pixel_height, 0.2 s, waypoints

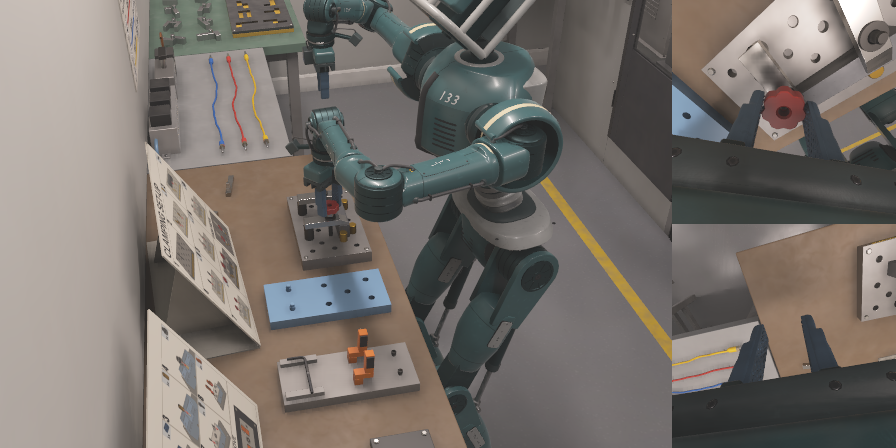R -60 881 1809, 0 100 0, 17 0 -99, 35. L -47 1000 1471, 0 100 0, 63 0 77, 40. Base. Camera 1108, -2 58 81, 100 3 0

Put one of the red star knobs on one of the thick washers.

R323089227500500500500 L329205108500534500490 B500500500
